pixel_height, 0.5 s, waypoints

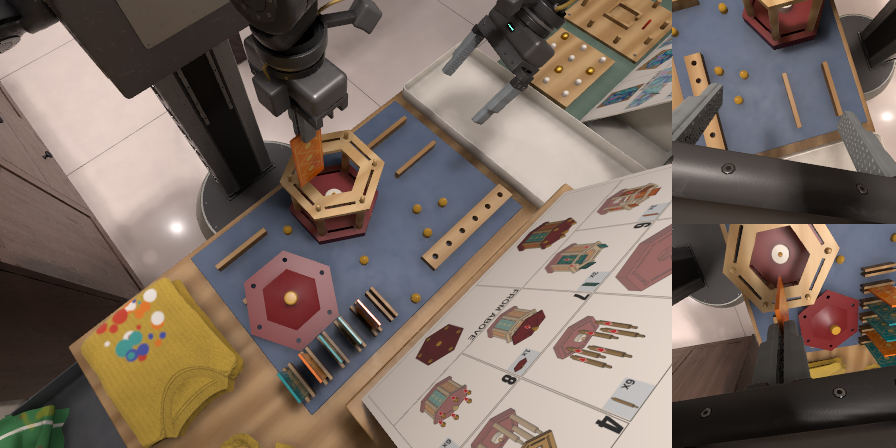R -45 389 284, 0 100 0, 69 0 -72, 3. L 210 473 420, -50 83 -24, -26 13 96, 110. Base. Camera 703, -1 93 36, 100 1 0

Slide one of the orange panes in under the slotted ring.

R286102312500449500498 L465090230 B500500500
